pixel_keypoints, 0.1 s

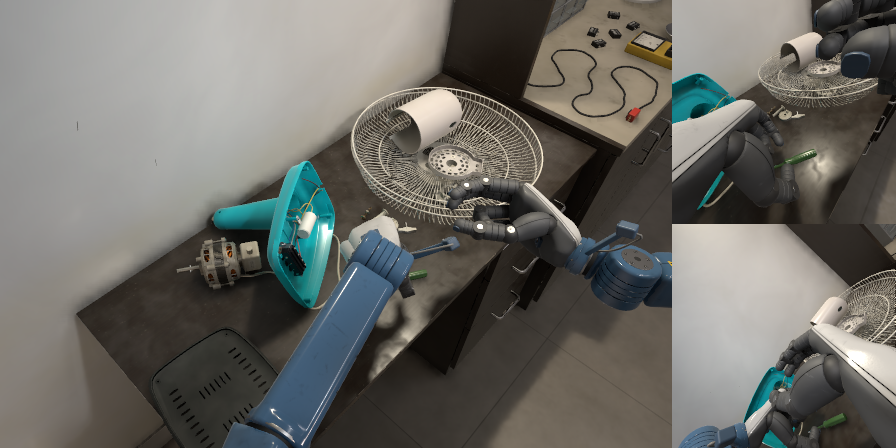R 216 -21 905, -100 1 -2, -2 -76 65, 38, tips 22 37 177, 34 96 178, 9 96 178, -14 57 94, -31 56 85. L 125 92 1046, 32 54 78, 29 73 -62, 22, tips 23 -35 155, 24 -95 157, 9 -62 105, -14 -57 93, -30 -56 84. Camera 1636, 2 -66 -75

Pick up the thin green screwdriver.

R693480500627499500621462500t500500500i500500500m500500500r500500500l500500500 L548519505565577506560556502t500498499i500502499m500500501r500500500l500500500
